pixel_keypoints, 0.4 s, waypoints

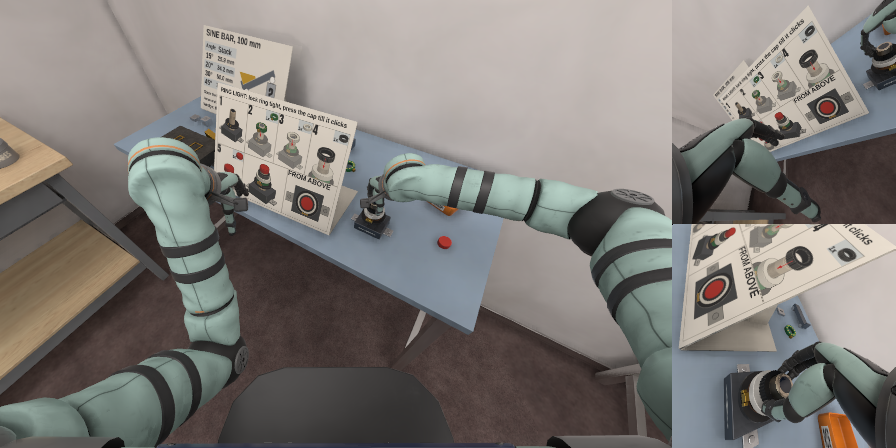R 102 -50 686, 1 61 79, -19 -78 60, 36, tips 13 15 104, 18 64 105, 3 63 105. L -194 -27 524, 0 61 79, 0 79 -61, 81, tips 13 10 103, 18 -89 104, 3 -90 105. Base. Head 0 50. Camera 1463, 0 -61 -79

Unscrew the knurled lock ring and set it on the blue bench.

R544416502545475516531465487t502520495i500487497m501493498 L380406500 B500500500
